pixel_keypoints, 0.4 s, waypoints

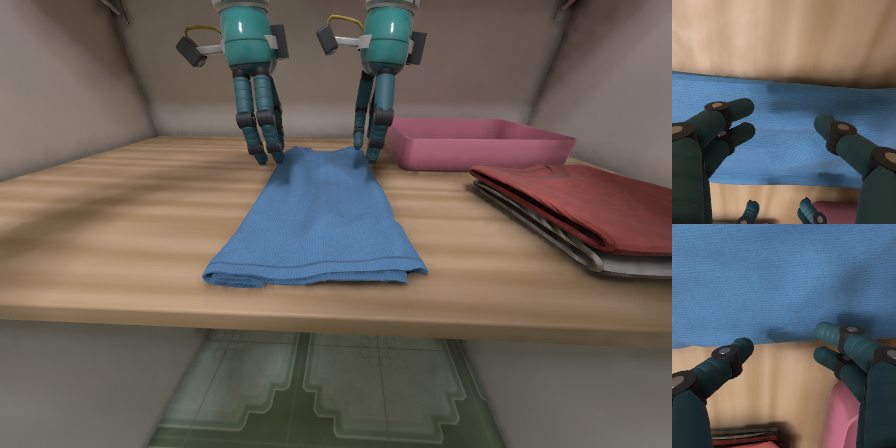R 49 -117 339, -9 85 52, -3 -53 85, 51, tips 0 -35 146, 12 34 146, -12 33 147. L -91 -114 335, 9 84 53, -3 -53 85, 50, tips 0 34 145, 12 -33 147, -12 -33 147. Base. Head -24 32. Camera 945, 0 -85 -53

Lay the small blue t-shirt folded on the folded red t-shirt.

R532229518523388520516372506i500500500m500500500 L397227485428376485420392496t500500500i500500500m500500500 B501515467 E501500
